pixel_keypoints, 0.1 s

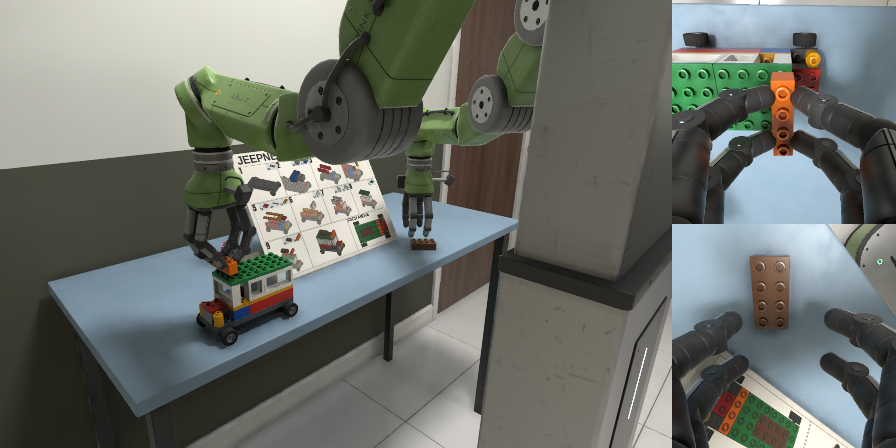R 205 7 1105, 1 95 31, 2 31 -95, 55, tips 18 -36 147, 18 36 146, -18 35 147, -18 -36 147. L -189 54 716, 0 95 32, -73 22 -65, 9, tips 18 11 146, 18 -14 145, -18 -13 146, -18 12 146. Base. Camera 413, 0 -95 -31

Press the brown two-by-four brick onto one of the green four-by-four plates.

R587439510581499510586513511t500500500i500499500m500501500r500501500 L380443500381550504392545496t500479488i500532481m500532482r500470483 B500500500
